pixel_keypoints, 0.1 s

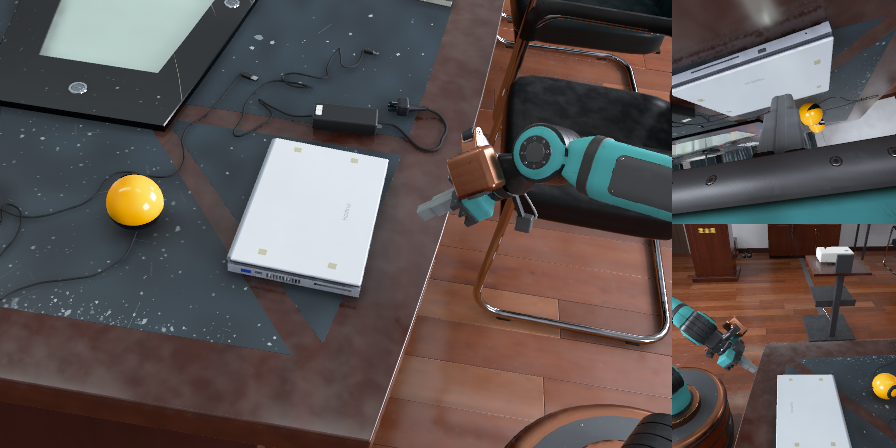R 145 -21 1280, -72 35 60, -26 67 -70, 0. Camera 1065, 8 -68 -73

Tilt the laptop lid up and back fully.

R650440552589472546587484547
